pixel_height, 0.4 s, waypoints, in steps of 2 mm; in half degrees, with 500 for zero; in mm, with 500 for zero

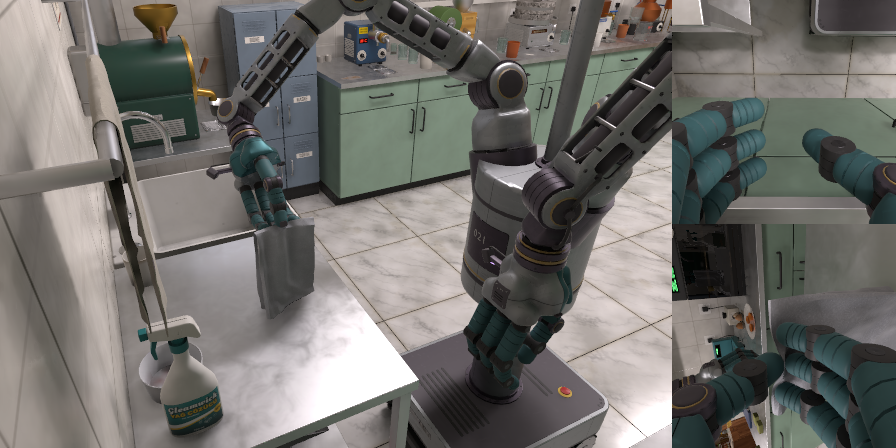R -136 576 966, 38 46 -80, -20 89 42, 0, tips 0 -15 232, 37 5 232, 0 14 236, -37 2 232. L 338 703 659, 0 100 0, 91 0 42, 39, tips 0 35 232, 37 -33 235, 0 -33 235, -37 -32 234. Camera 1695, 0 52 86, 100 0 0

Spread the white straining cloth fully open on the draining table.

R294241560498501500499t500510496i500500500m500488496r500500500 L512358495500500500501t500500499i500500500m500500500r500499500
